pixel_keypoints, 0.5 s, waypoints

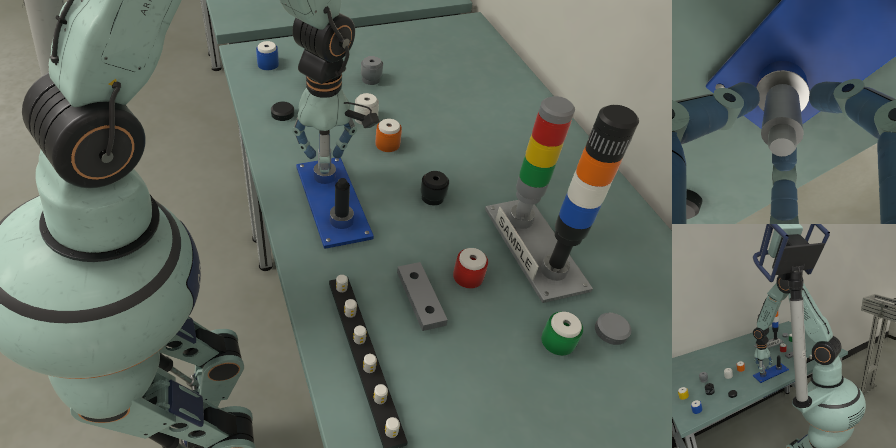R -21 -125 1139, -1 69 72, -86 37 -36, 37, tips 0 -27 146, 23 14 147, -23 14 146. Base. Camera 804, 1 -69 -73

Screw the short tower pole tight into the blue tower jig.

R487318500494394495482401505t500519495i479488491m520488492 B500500500
